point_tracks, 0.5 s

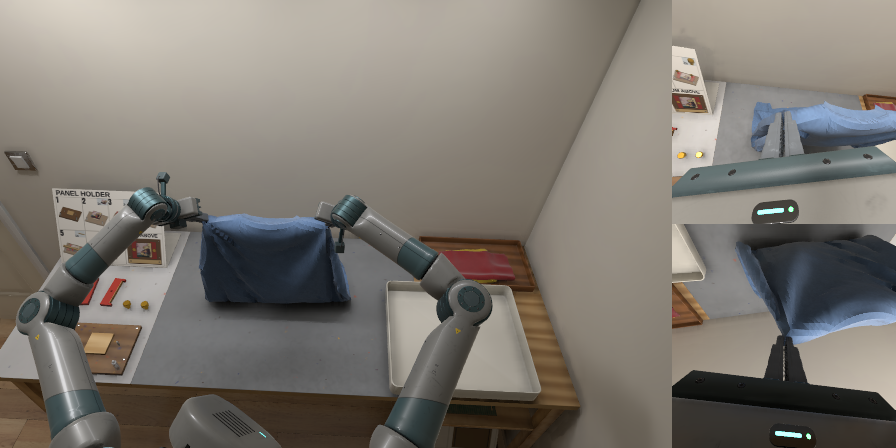R -17 -4 1313, -20 9 98, -94 -31 -16, 4. L -404 -18 1321, 22 10 97, 95 -25 -19, 4. Base. Camera 1349, 2 -71 -70
0: (337.6, 217.5, 1.195)
1: (333.1, 222.8, 1.315)
2: (325.8, 220.3, 1.311)
10: (179.2, 211.8, 1.204)
11: (205.1, 215.9, 1.318)
12: (198.1, 217.9, 1.323)
base: (0.000, 0.000, 0.000)

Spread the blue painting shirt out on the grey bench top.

0: (338.7, 240.1, 1.220)
1: (332.9, 247.8, 1.336)
2: (325.7, 245.2, 1.333)
10: (179.8, 234.0, 1.229)
11: (206.0, 240.8, 1.340)
12: (199.3, 242.8, 1.345)
